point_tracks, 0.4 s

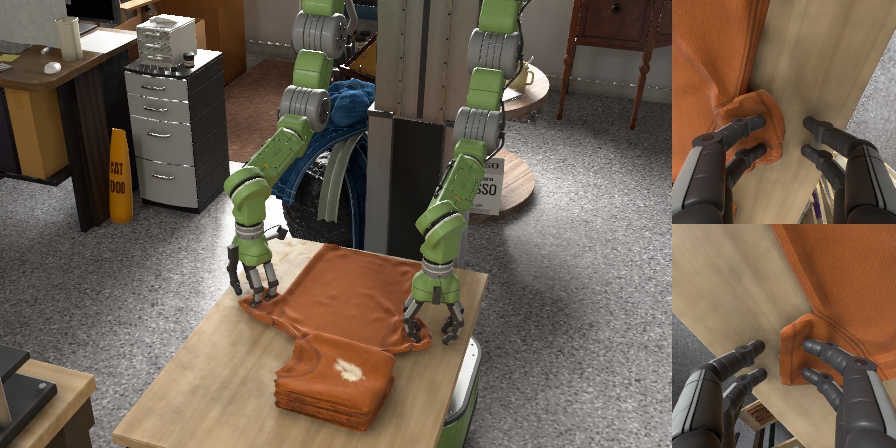R -179 149 1745, -1 87 49, 63 39 -68, 41, tips 19 -28 147, 18 29 146, -18 29 146, -18 -29 147. L 193 219 1629, -1 86 50, 100 5 -6, 40, tips 18 28 146, 18 -28 146, -18 -28 146, -18 29 146. Base. Camera 1024, 1 -86 -50
0: (249.6, 244.1, 1.686)
1: (244.4, 285.4, 1.766)
2: (260.1, 297.9, 1.724)
3: (0.019, -0.028, 0.147)
4: (0.018, 0.029, 0.146)
5: (-0.018, 0.029, 0.146)
6: (-0.018, -0.029, 0.147)
10: (435.0, 282.1, 1.569)
11: (445.4, 332.0, 1.627)
12: (415.6, 330.3, 1.631)
13: (0.018, 0.028, 0.146)
14: (0.018, -0.028, 0.146)
15: (-0.018, -0.028, 0.146)
16: (-0.018, 0.029, 0.146)
base: (0.000, 0.000, 0.000)

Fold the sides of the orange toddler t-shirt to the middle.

0: (250.6, 246.9, 1.686)
1: (246.8, 288.9, 1.763)
2: (259.3, 299.1, 1.730)
3: (0.019, -0.021, 0.147)
4: (0.018, 0.023, 0.147)
5: (-0.018, 0.022, 0.147)
6: (-0.018, -0.021, 0.146)
10: (432.7, 284.1, 1.572)
11: (439.9, 333.5, 1.631)
12: (417.5, 332.3, 1.634)
13: (0.018, 0.020, 0.145)
14: (0.018, -0.019, 0.145)
15: (-0.018, -0.020, 0.145)
16: (-0.018, 0.020, 0.145)
